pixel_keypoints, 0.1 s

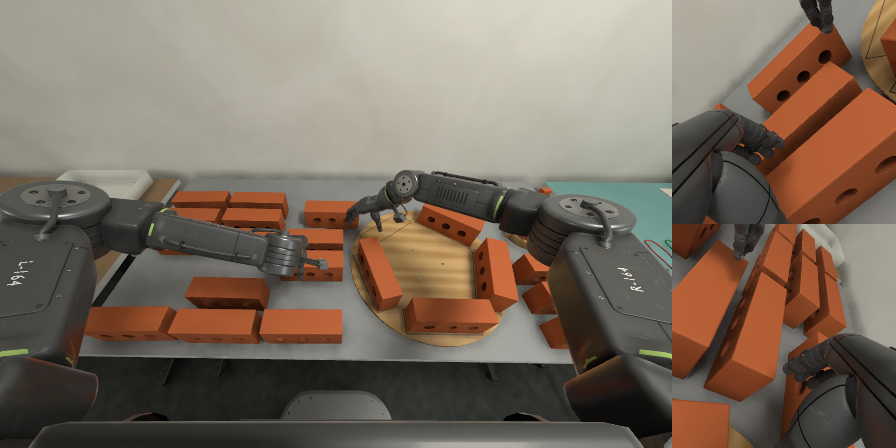R 87 3 690, -1 66 76, -95 -25 20, 81, tips 13 -11 103, 18 87 105, 3 90 105, -11 90 102, -23 88 86. L -90 99 607, -1 66 75, -2 75 -66, 81, tips 12 11 103, 18 -89 104, 3 -90 105, -11 -90 102, -23 -88 86. Base. Head 0 49. Camera 659, 0 -66 -75

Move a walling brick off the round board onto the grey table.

R532457499543506499511494499t500499500i500502500m500500500r500501500l500500500 L461511498464578499468530499t501501500i500500501m500500500l500500500 B482440500
